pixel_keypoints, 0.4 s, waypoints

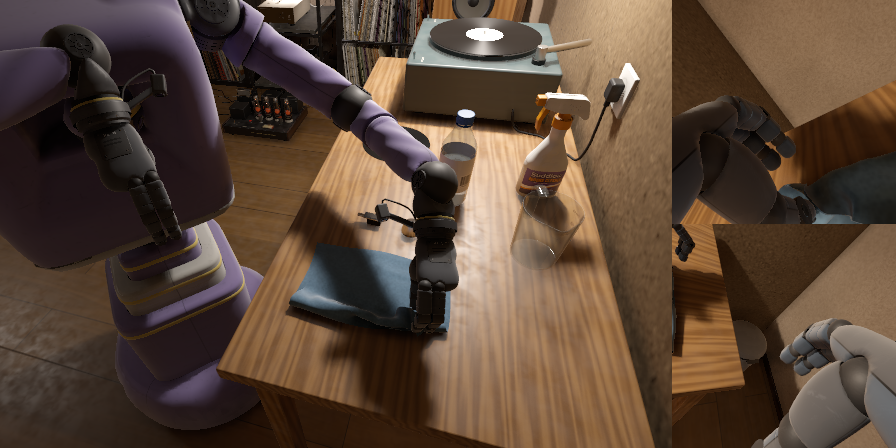R -241 -20 535, 4 72 69, 48 59 -64, 83, tips 17 -11 104, 26 92 107, 7 92 107. L 128 136 605, -9 90 42, -5 -43 90, 38, tips 17 -14 106, 26 -67 106, 7 -67 106. Camera 566, -4 -72 -69

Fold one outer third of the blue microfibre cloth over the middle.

R286360500316447500330511500 L611510398589588438592628450t500500500i500499500m500501500
